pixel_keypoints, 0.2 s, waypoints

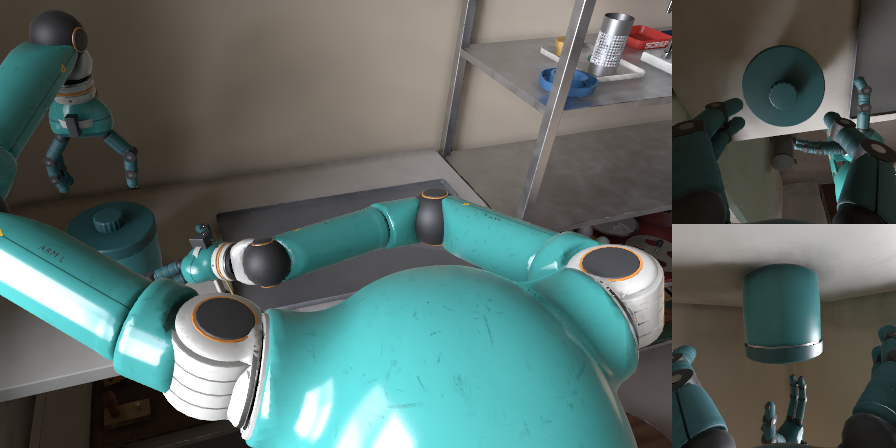R -304 61 924, -85 1 52, -44 53 -73, 126, tips 0 -99 128, 12 99 131, -12 99 131. L -393 -73 886, -3 80 60, 100 -3 9, 90, tips 0 54 145, 12 -53 147, -12 -53 147. Base. Camera 1534, 2 -80 -60

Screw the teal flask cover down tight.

R385553488360516489304590488t500500500i500500500m500500499 L245334500298432500227434500t500500500i500500500m500500500 B500500500
